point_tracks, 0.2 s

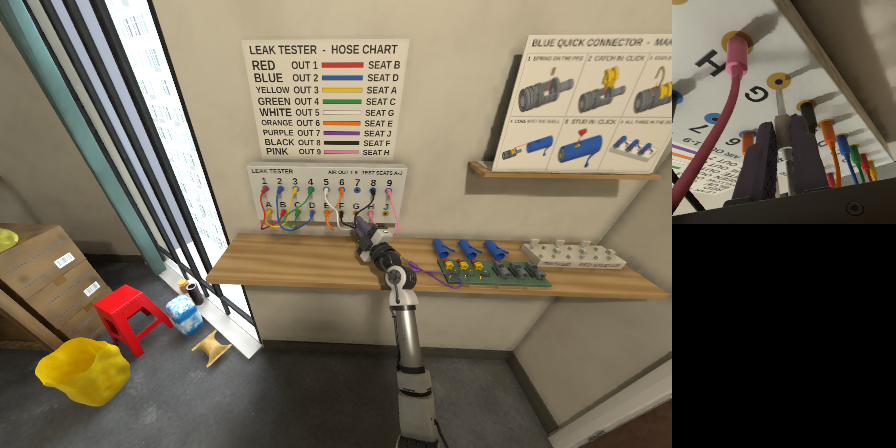R 70 -6 721, -44 -65 62, -40 76 51, 13. Base. Camera 1364, 0 -84 -54
0: (377.5, 248.2, 0.647)
1: (359.1, 217.4, 0.713)
2: (354.5, 225.0, 0.730)
base: (0.000, 0.000, 0.000)

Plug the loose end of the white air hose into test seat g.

0: (378.4, 248.3, 0.649)
1: (358.6, 219.1, 0.717)
2: (355.8, 223.8, 0.727)
